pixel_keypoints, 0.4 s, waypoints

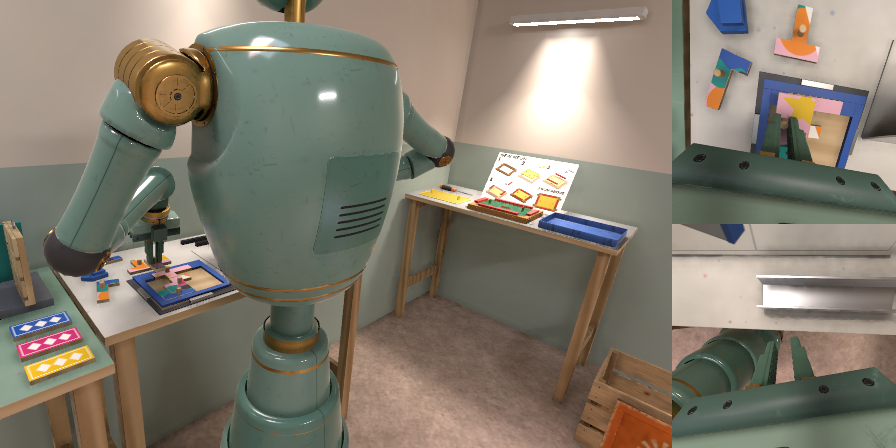R -40 66 1199, -30 86 42, 49 -24 84, 20. L -468 87 1002, -21 86 46, 74 -17 65, 11. Base. Camera 516, 8 -95 -32

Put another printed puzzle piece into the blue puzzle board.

R498480500 L318510482323569479315572486
